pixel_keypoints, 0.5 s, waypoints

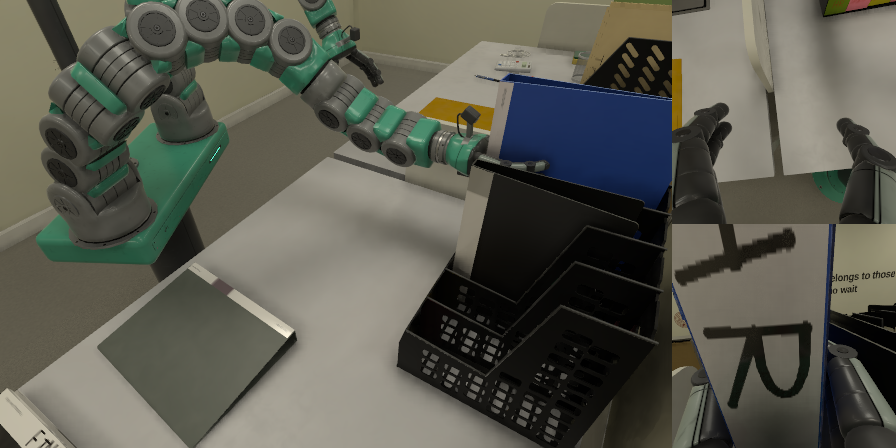R 320 -89 628, 77 30 -56, -62 55 -56, 18, tips 0 -25 145, 12 10 146, -12 10 146. L 58 -340 1012, 47 84 28, -70 55 -46, 120, tips 0 69 146, 12 -68 147, -12 -68 147. Camera 645, -6 -77 -64

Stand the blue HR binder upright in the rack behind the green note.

R624437564692462567687473582t500525490i500481491m500481491 L500232500502317498541283502t500499500i500500500m500500500
